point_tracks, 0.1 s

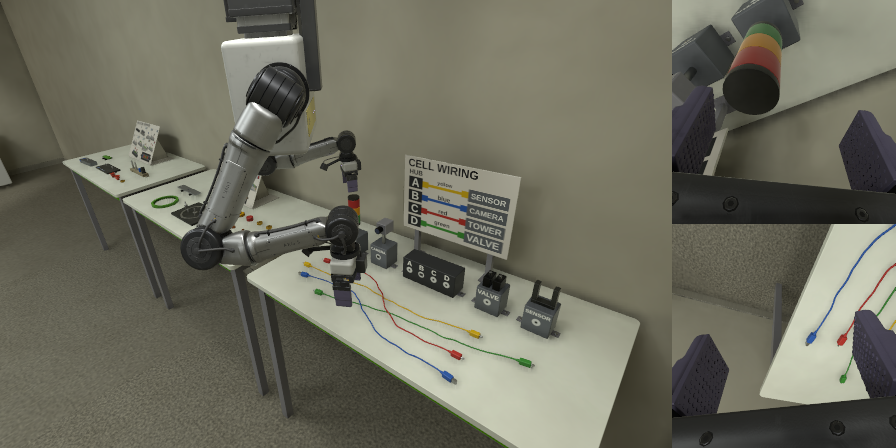R 31 157 938, 9 88 46, 25 -47 85, 94. L 56 -160 1533, 10 88 47, -16 -45 88, 94. Base. Camera 876, -6 -88 -47
0: (343.6, 245.0, 0.883)
1: (342.4, 301.8, 0.890)
2: (352.5, 273.3, 0.986)
10: (346.6, 154.2, 1.477)
11: (346.3, 178.1, 1.583)
12: (351.9, 188.3, 1.483)
base: (0.000, 0.000, 0.000)

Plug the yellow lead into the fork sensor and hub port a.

0: (343.4, 245.0, 0.882)
1: (342.3, 301.8, 0.889)
2: (352.4, 273.3, 0.986)
10: (346.7, 154.3, 1.476)
11: (346.4, 178.2, 1.582)
12: (352.0, 188.4, 1.482)
base: (0.041, -0.035, 0.130)
